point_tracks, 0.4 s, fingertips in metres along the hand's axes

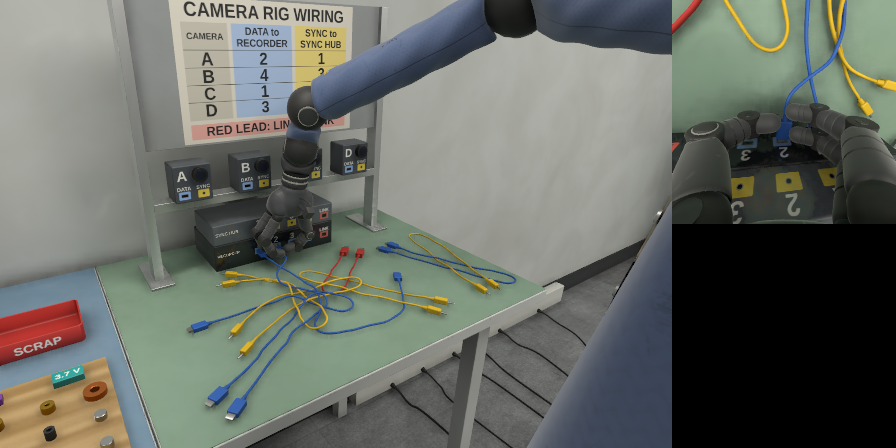R -132 71 1069, -21 90 39, -82 6 -57, 7, tips 0 -15 158, 15 11 159, -15 17 159. Base. Camera 1296, 2 -93 -38
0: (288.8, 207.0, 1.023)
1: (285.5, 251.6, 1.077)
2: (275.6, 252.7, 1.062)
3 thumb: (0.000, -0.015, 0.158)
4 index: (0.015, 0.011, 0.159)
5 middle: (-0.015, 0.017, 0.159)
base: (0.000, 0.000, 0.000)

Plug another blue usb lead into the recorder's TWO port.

0: (289.0, 206.2, 1.022)
1: (284.4, 251.0, 1.075)
2: (277.1, 251.8, 1.063)
3 thumb: (0.000, -0.001, 0.149)
4 index: (0.015, -0.001, 0.153)
5 middle: (-0.015, 0.006, 0.153)
